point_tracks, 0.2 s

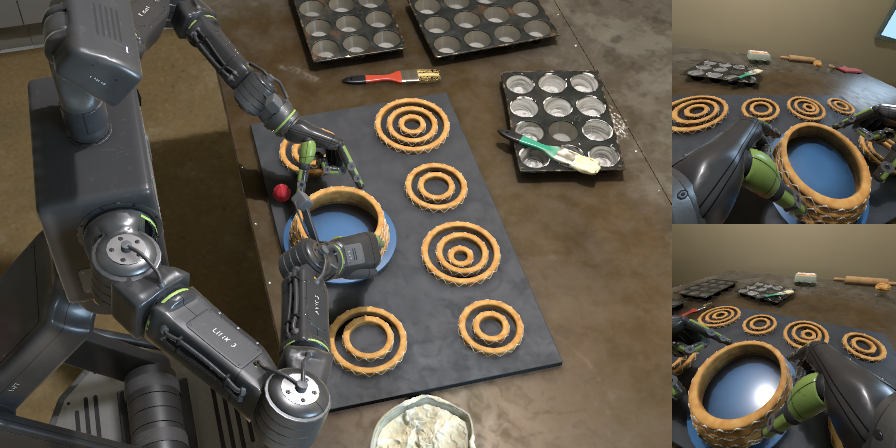R 24 45 1788, -13 9 99, 97 -19 14, 69, tips 13 -11 123, 13 104 124, 6 44 70, -10 41 62, -22 40 56. L -10 -67 1881, 18 98 9, -97 19 -14, 71, tips 12 12 123, 14 -103 124, 6 -44 66, -10 -42 59, -22 -40 54. Base. Camera 2288, 0 -63 -77
0: (359.2, 244.0, 1.669)
1: (324.1, 253.3, 1.781)
2: (373.1, 243.5, 1.794)
3: (0.013, -0.011, 0.123)
4: (0.013, 0.104, 0.124)
5: (0.006, 0.044, 0.070)
6: (-0.010, 0.041, 0.062)
7: (-0.022, 0.040, 0.056)
10: (318.3, 123.2, 1.870)
11: (305.9, 191.6, 1.874)
12: (353.5, 182.7, 1.887)
13: (0.012, 0.012, 0.123)
14: (0.014, -0.103, 0.124)
15: (0.006, -0.044, 0.066)
16: (-0.010, -0.042, 0.059)
17: (-0.022, -0.040, 0.054)
base: (0.000, 0.000, 0.000)

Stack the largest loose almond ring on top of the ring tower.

0: (359.5, 245.3, 1.667)
1: (323.9, 254.6, 1.779)
2: (374.0, 244.5, 1.792)
3: (0.014, -0.013, 0.123)
4: (0.014, 0.106, 0.123)
5: (0.006, 0.044, 0.073)
6: (-0.010, 0.041, 0.063)
7: (-0.022, 0.040, 0.058)
10: (318.4, 121.4, 1.871)
11: (306.3, 189.8, 1.875)
12: (353.4, 181.0, 1.888)
13: (0.014, 0.013, 0.122)
14: (0.015, -0.105, 0.123)
15: (0.006, -0.043, 0.071)
16: (-0.010, -0.042, 0.062)
17: (-0.022, -0.040, 0.057)
